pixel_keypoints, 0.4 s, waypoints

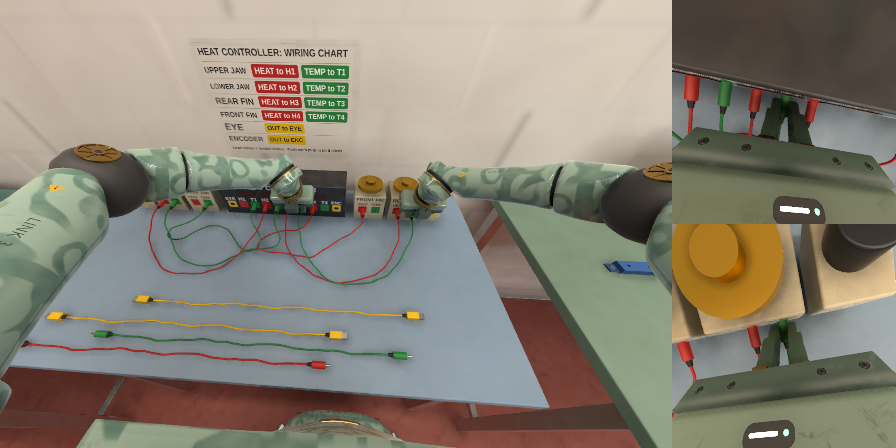R 235 -32 695, 3 30 95, 100 4 -4, 12. L -114 -48 709, 5 31 95, 100 4 -6, 12. Base. Camera 538, 0 -68 -73

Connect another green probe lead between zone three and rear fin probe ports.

R588461497571484497577485497 L454452499466477499459477498 B500500500
